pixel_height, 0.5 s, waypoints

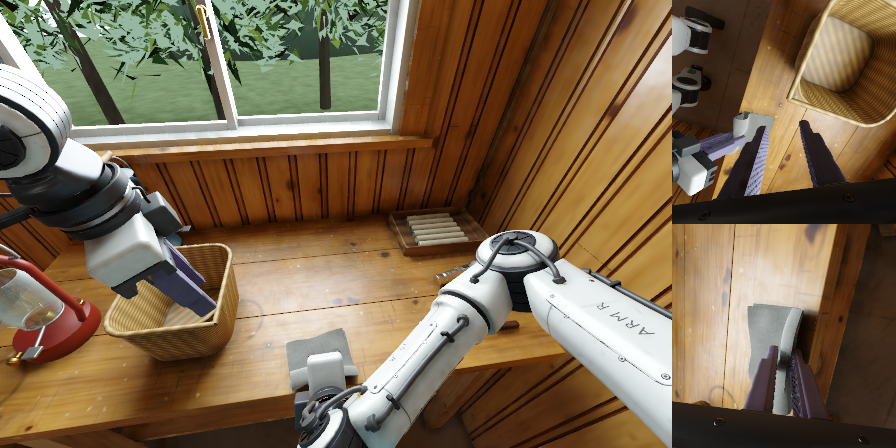R -21 526 192, -8 81 58, 12 59 -80, 16. L -196 313 219, 12 98 16, -61 -5 79, 40. Camera 560, 0 64 76, 100 0 0

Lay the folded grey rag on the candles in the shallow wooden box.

R325380026500500500492
